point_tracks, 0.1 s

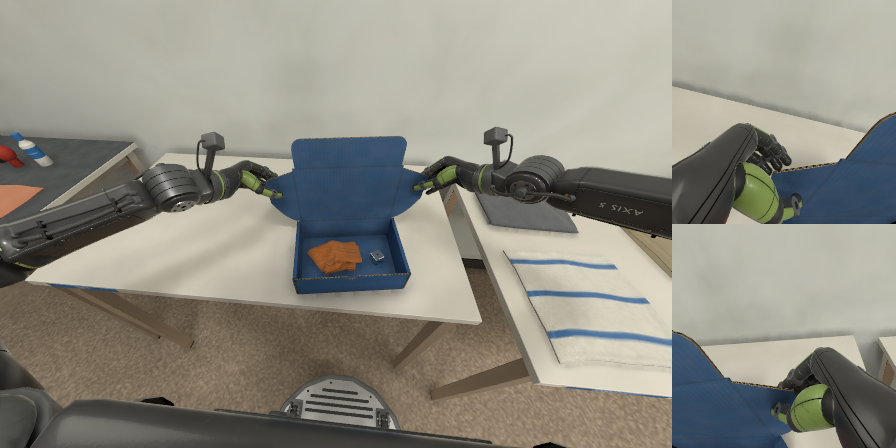R 204 -100 559, -75 31 58, 20 -73 65, 1, tips 15 37 125, 21 52 126, 4 54 126, -12 59 122, -28 52 109. L -146 -91 552, 74 27 62, 28 71 -64, 36, tips 15 -20 124, 21 -69 125, 4 -71 125, -12 -71 122, -28 -90 109. Base. Head 5 48. Camera 1354, 0 -67 -75
0: (469.3, 160.0, 0.490)
1: (416.7, 185.5, 0.553)
2: (416.4, 180.4, 0.566)
3: (0.015, 0.037, 0.125)
4: (0.021, 0.052, 0.126)
5: (0.004, 0.054, 0.126)
6: (-0.012, 0.059, 0.122)
7: (-0.028, 0.052, 0.109)
10: (225.0, 165.4, 0.478)
11: (277.1, 193.1, 0.535)
12: (274.6, 179.4, 0.570)
13: (0.015, -0.020, 0.124)
14: (0.021, -0.069, 0.125)
15: (0.004, -0.071, 0.125)
16: (-0.012, -0.071, 0.122)
17: (-0.028, -0.090, 0.109)
base: (0.000, 0.000, 0.000)
head: (0.088, 0.839)

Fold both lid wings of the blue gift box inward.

0: (468.8, 160.0, 0.490)
1: (416.2, 185.4, 0.553)
2: (415.9, 180.5, 0.566)
3: (0.018, 0.061, 0.114)
4: (0.020, 0.041, 0.120)
5: (0.005, 0.047, 0.121)
6: (-0.012, 0.056, 0.121)
7: (-0.028, 0.051, 0.109)
10: (225.0, 165.4, 0.478)
11: (277.0, 192.8, 0.535)
12: (274.5, 179.7, 0.570)
13: (0.015, -0.018, 0.124)
14: (0.021, -0.064, 0.125)
15: (0.004, -0.066, 0.125)
16: (-0.012, -0.066, 0.122)
17: (-0.028, -0.091, 0.109)
